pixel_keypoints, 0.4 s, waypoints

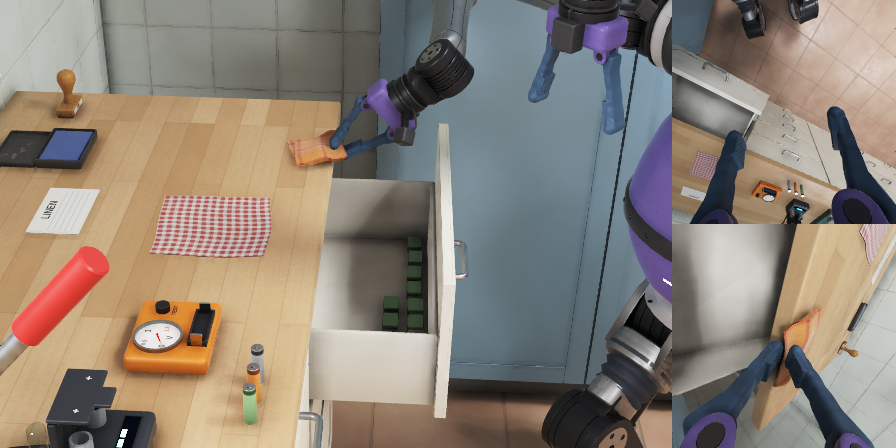R 10 -126 1793, -75 54 39, -66 -66 -36, 6. L 292 -143 1364, -1 85 52, 66 40 -64, 100. Camera 1103, 1 -85 -52

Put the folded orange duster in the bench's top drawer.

R558314499505386499497372500 L749185500
